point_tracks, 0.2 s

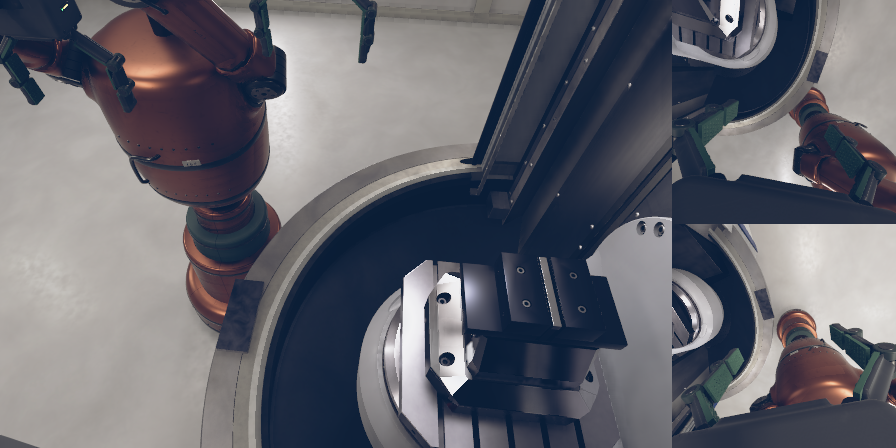R -390 -186 658, -1 60 80, -99 -9 6, 138. L -33 -266 673, -1 60 80, -99 -9 6, 138. Camera 1801, 1 -60 -80
0: (41.2, 28.3, 0.563)
1: (132.5, 107.1, 0.654)
2: (34.8, 99.4, 0.663)
10: (311.3, -26.0, 0.577)
11: (265.1, 51.6, 0.678)
12: (363.8, 58.4, 0.669)

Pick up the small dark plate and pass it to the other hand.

0: (41.3, 28.6, 0.563)
1: (124.8, 106.8, 0.655)
2: (42.4, 100.3, 0.662)
10: (311.4, -25.7, 0.577)
11: (277.5, 52.7, 0.677)
12: (351.3, 57.8, 0.670)
